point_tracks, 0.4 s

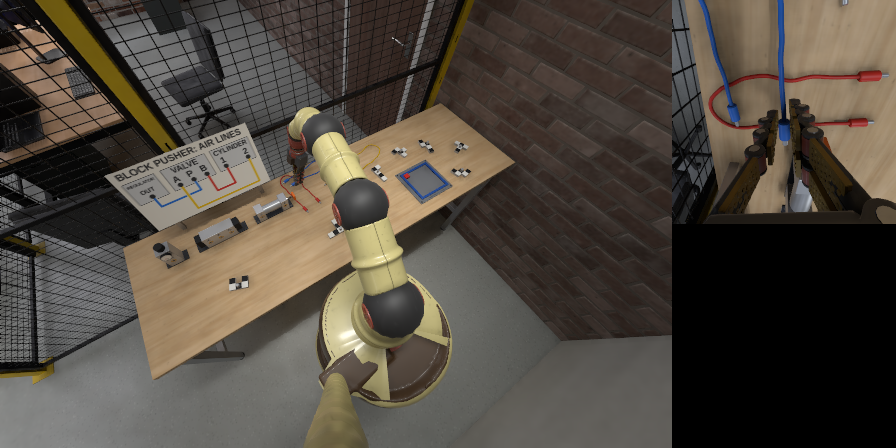R -192 -220 1202, -13 56 82, 65 67 -35, 13. Base. Camera 1035, 0 -47 -88
0: (296.4, 160.0, 1.104)
1: (294.4, 176.7, 1.208)
2: (298.4, 180.7, 1.196)
base: (0.000, 0.000, 0.000)

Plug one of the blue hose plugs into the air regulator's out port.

0: (296.3, 159.9, 1.102)
1: (294.7, 177.0, 1.205)
2: (297.9, 180.2, 1.196)
